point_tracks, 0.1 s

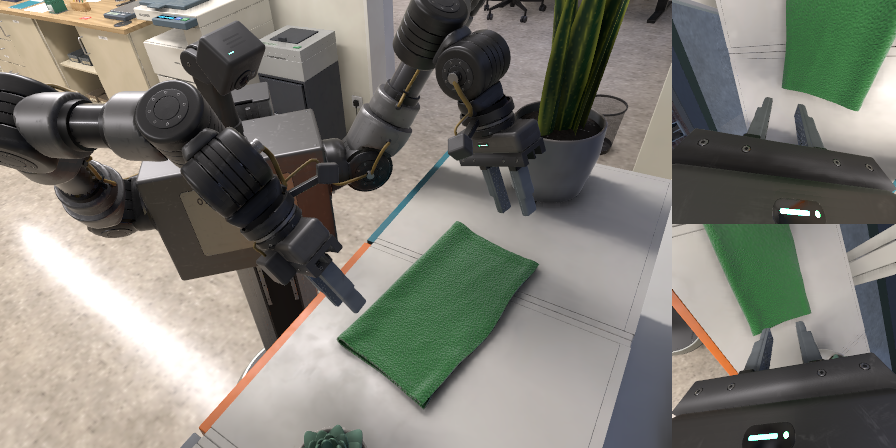R 11 91 572, 61 70 38, 50 3 -87, 33. L 259 -29 671, 40 85 36, -51 -12 85, 33. Camera 1692, -11 -76 -64
0: (280.6, 229.1, 0.527)
1: (333.1, 293.1, 0.595)
2: (355.5, 300.4, 0.549)
10: (490.7, 127.2, 0.628)
11: (499.1, 201.9, 0.693)
12: (529.5, 204.8, 0.648)

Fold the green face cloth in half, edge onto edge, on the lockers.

0: (276.5, 225.7, 0.527)
1: (329.2, 289.9, 0.596)
2: (351.3, 297.1, 0.550)
10: (491.5, 125.1, 0.627)
11: (499.8, 200.0, 0.692)
12: (530.4, 202.9, 0.647)
